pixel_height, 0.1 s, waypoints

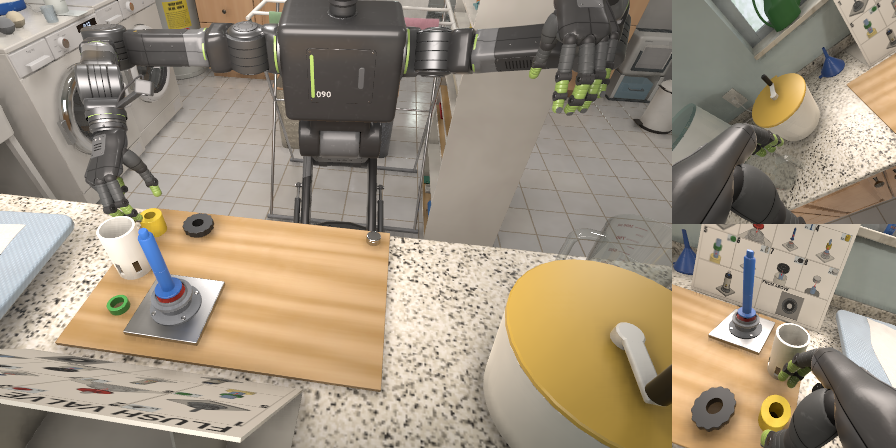R -353 476 560, 37 93 -8, -21 0 -98, 60, tips 15 9 125, 24 84 125, 6 84 126, -10 40 66, -21 39 60. L 325 248 573, 0 100 0, 3 0 100, 96, tips 15 12 123, 21 -106 124, 4 -106 125, -13 -107 122, -28 -104 102. Camera 555, 1 68 73, 100 -1 0

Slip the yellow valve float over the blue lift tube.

R144203077500500500499t500500500i500500500m500500500r500500499l500500500 L548086306
